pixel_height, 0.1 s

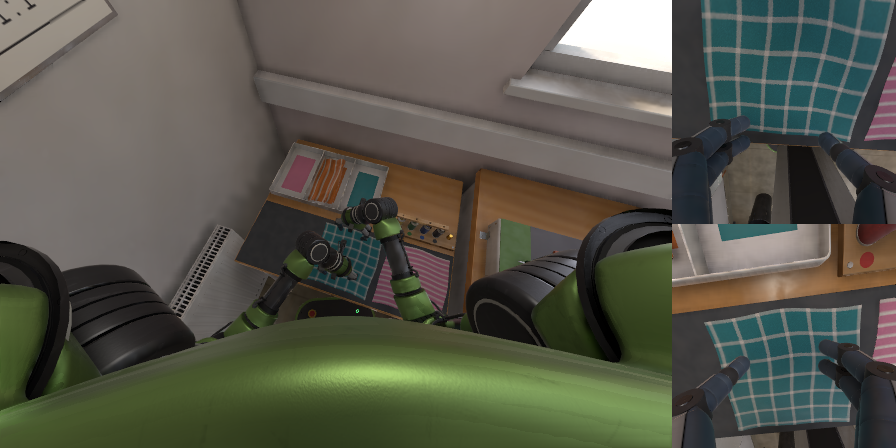R 62 792 320, 1 100 0, 94 -1 -35, 72, tips 0 -45 146, 12 44 147, -12 44 147. L 5 793 162, 0 100 0, 94 0 -34, 71, tips 0 45 146, 12 -43 146, -12 -43 146. Base. Head -3 66. Camera 877, 0 91 41, 100 0 0

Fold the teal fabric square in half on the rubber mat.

R351233060500499499501t500500500i500500500m500500500 L336274059500500500501t500500500i500500500m500500500 B500500500 E500499
